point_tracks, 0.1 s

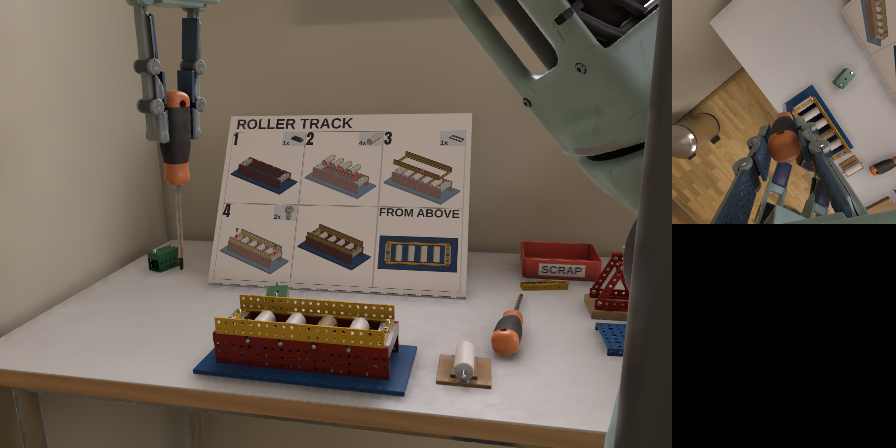R -177 -113 643, -3 96 27, 57 -21 79, 31. Base. Camera 347, -3 -97 -26
0: (166.9, 1.9, 0.611)
1: (153.3, 120.8, 0.622)
2: (190.4, 117.7, 0.663)
base: (0.000, 0.000, 0.000)

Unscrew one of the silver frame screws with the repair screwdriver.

0: (191.7, -1.1, 0.600)
1: (179.6, 119.2, 0.624)
2: (216.9, 117.1, 0.645)
